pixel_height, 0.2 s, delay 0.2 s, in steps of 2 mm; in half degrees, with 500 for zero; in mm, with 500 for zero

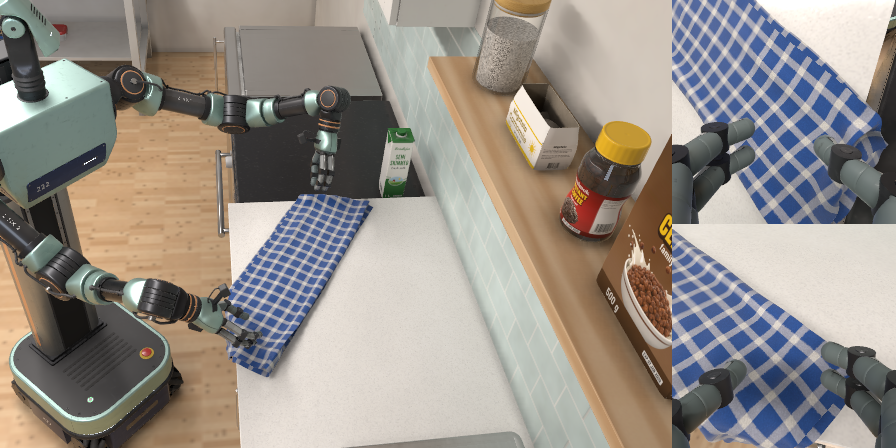R -92 1210 941, 76 61 23, 38 -13 -91, 56, tips 0 -37 145, 12 36 147, -12 36 147. L 54 1181 1429, -12 87 -49, -31 43 85, 44, tips 0 31 145, 12 -30 147, -12 -30 147. Camera 2194, 6 68 73, 100 -9 0

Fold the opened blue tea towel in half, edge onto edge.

R246326486502497501491t500504500i500496500m500496500 L317182506500500500499t500500500i500500500m500500500
